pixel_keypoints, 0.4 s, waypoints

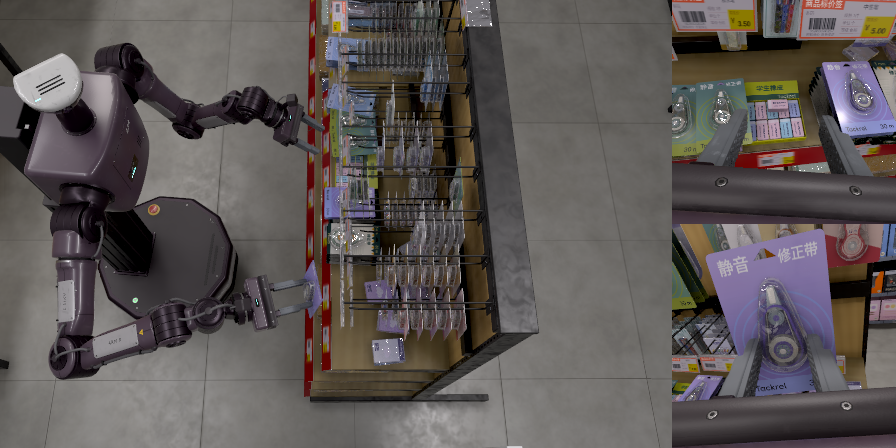R -70 153 1308, 94 -19 28, 26 94 -24, 40. L -52 -232 1639, 78 37 51, -18 90 -39, 64. Base. Camera 2490, 2 -37 -93

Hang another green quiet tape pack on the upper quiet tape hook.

R414621500464585499470619501 L465333544491378560491341558 B500500500
